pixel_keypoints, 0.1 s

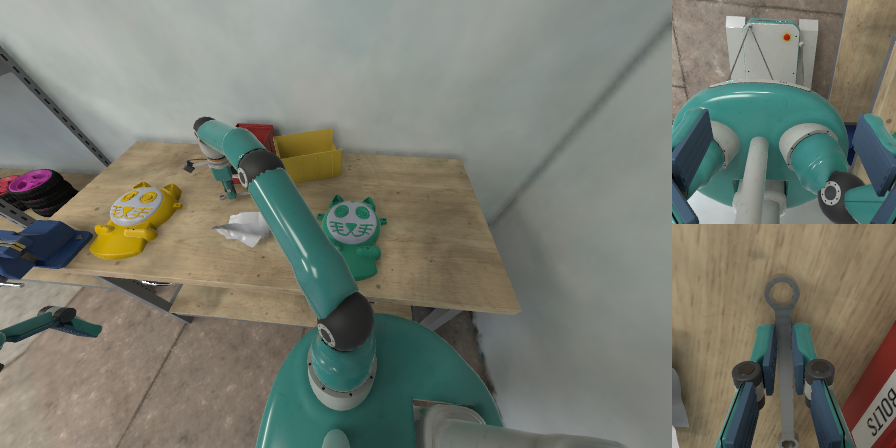R -370 -109 795, -9 63 77, -24 -77 59, 11. L -300 173 238, 0 61 79, 9 -79 61, 96. Camera 1498, 0 -61 -79

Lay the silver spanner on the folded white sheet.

R381400456393448465393441457 L092731500
